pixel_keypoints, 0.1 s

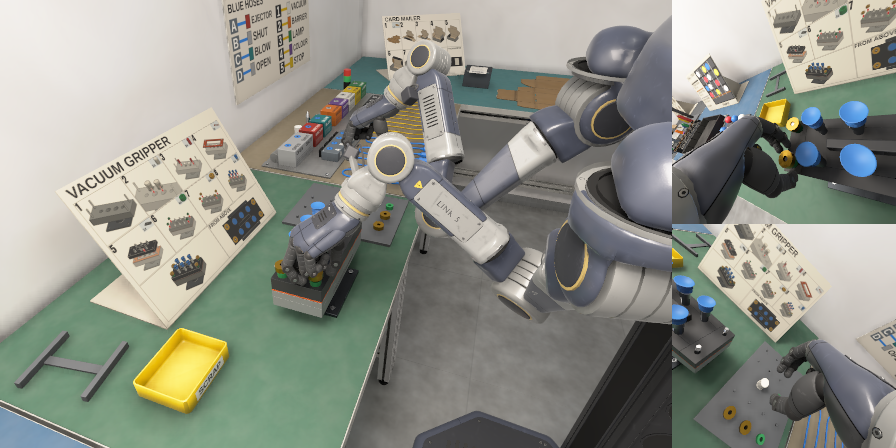R 66 -154 948, -1 82 57, -98 -12 16, 32, tips 15 23 124, 24 70 125, 7 70 126, -10 40 66, -21 39 60. L -34 81 714, 0 82 57, 96 -15 22, 35, tips 15 -22 124, 24 -72 125, 6 -72 125, -10 -40 65, -22 -39 58. Base. Camera 1411, 0 -82 -57

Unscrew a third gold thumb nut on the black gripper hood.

R531319500538398500518395499t499501500i500500500m500500500r500500500l500500500 L477482498496573484462567513t500500500i500499500m500499500r500500501l500500500 B500500500
